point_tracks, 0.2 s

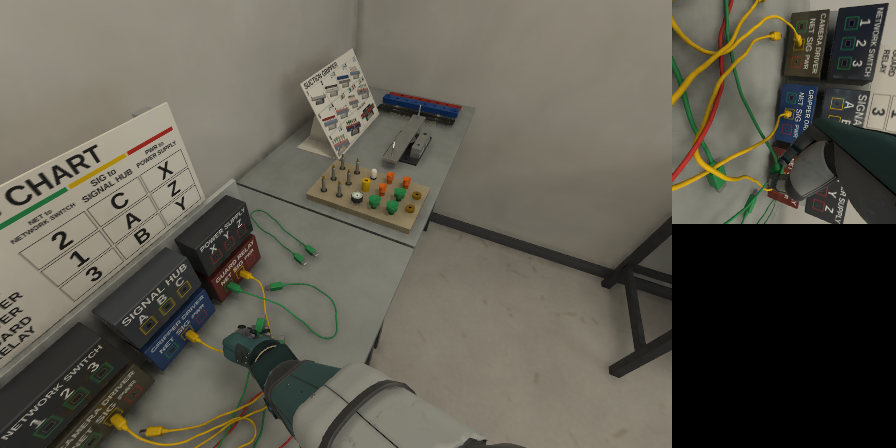R -162 220 650, 6 -10 99, -100 -4 6, 4, tips 15 33 124, 16 58 126, 7 45 62. Base. Head 57 46. Camera 701, 0 -70 -72
0: (234.8, 360.2, 0.531)
1: (262.2, 329.7, 0.649)
2: (251.0, 329.0, 0.650)
3: (0.015, 0.033, 0.124)
4: (0.016, 0.058, 0.126)
5: (0.007, 0.045, 0.062)
base: (0.000, 0.000, 0.000)
head: (1.000, 0.800)

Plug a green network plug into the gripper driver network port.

0: (235.3, 357.7, 0.529)
1: (262.2, 327.1, 0.648)
2: (252.6, 326.5, 0.649)
3: (0.018, 0.052, 0.117)
4: (0.019, 0.038, 0.118)
head: (0.998, 0.800)
